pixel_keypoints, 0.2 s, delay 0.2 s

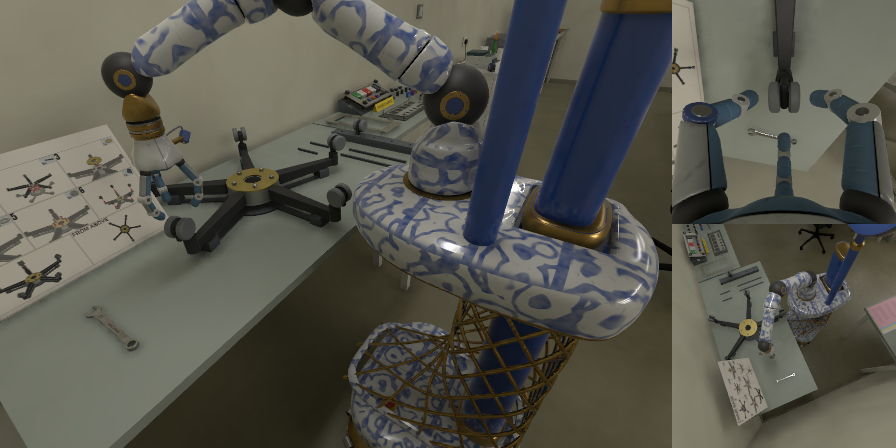R -345 -44 707, 3 82 57, 69 39 -61, 66, tips 0 -41 147, 35 21 147, -36 21 146. Base. Camera 1296, -3 -83 -56

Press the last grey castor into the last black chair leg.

R319388500331459497345479503t500499500i501500500m500500500 B501479500
